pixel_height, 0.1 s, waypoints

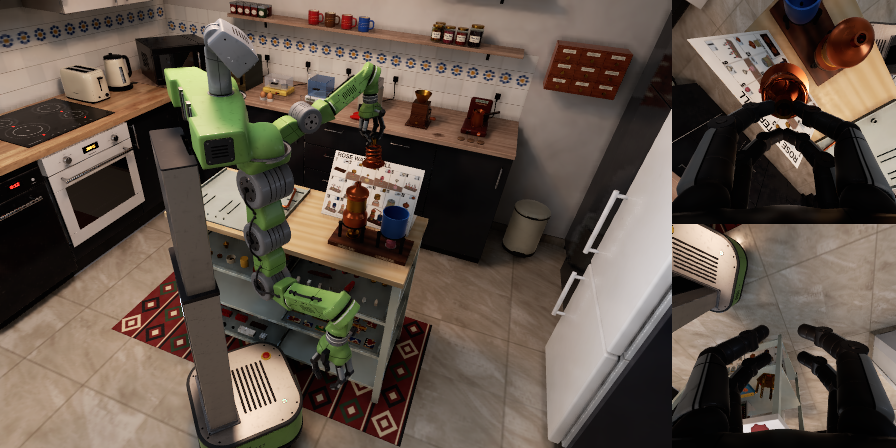R 45 1038 726, -6 100 -8, 78 0 -62, 31, tips 18 -24 147, 18 23 146, -18 24 147, -18 -24 146. L 188 699 1624, 13 99 -4, -86 9 -50, 14, tips 19 15 146, 18 -16 146, -18 -5 146, -18 4 146. Base. Camera 1109, 3 58 82, 100 -6 0

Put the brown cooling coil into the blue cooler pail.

R329375071500500500499t500501500i500499500m500500500r500500500 L382149397499500497486t499471483i500542474m500539470r500462470 B500500500
